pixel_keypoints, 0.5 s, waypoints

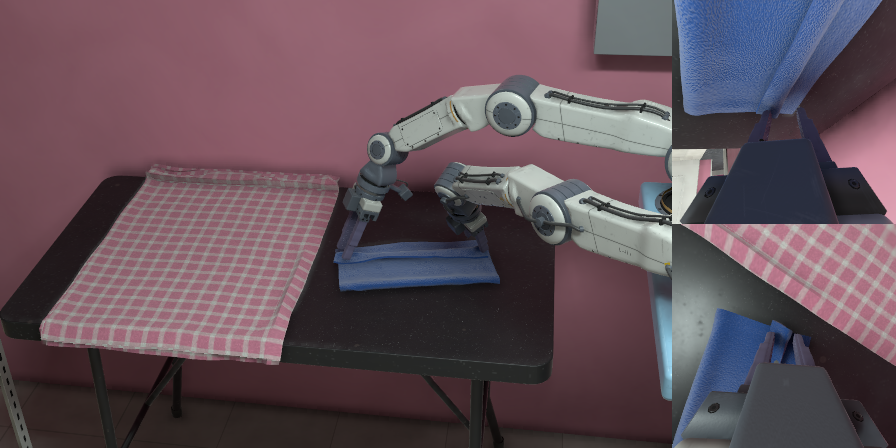R 19 51 2066, -35 82 45, -27 -54 80, 27. L 293 32 2063, 28 44 85, -56 -65 52, 37. Camera 1915, -5 -85 -53

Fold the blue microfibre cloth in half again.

R530439503515522502507498505 L628463498628482500644512501
